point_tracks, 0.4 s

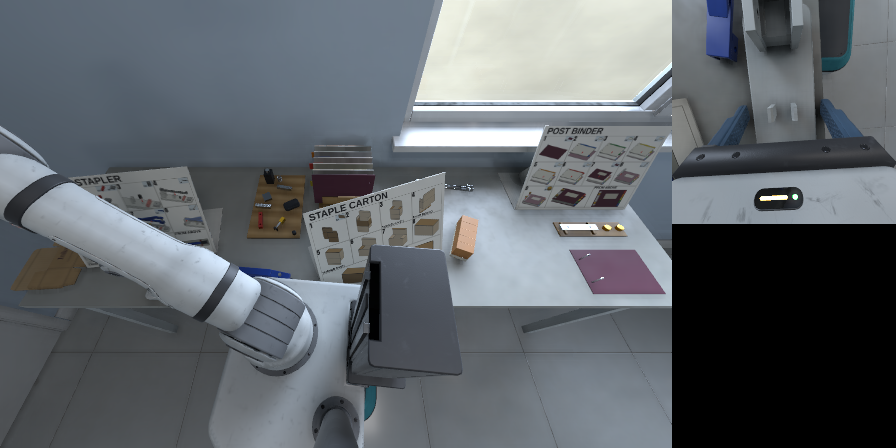R -442 199 791, 34 50 79, -2 85 -53, 92. Base. Head -85 58. Camera 793, 0 -53 -85
0: (160.2, 273.1, 0.696)
1: (199.7, 269.5, 0.820)
2: (188.5, 304.5, 0.761)
base: (0.000, 0.000, 0.000)
head: (-1.483, 1.011)

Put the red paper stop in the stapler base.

0: (154.0, 269.3, 0.675)
1: (195.6, 266.2, 0.800)
2: (183.7, 301.9, 0.740)
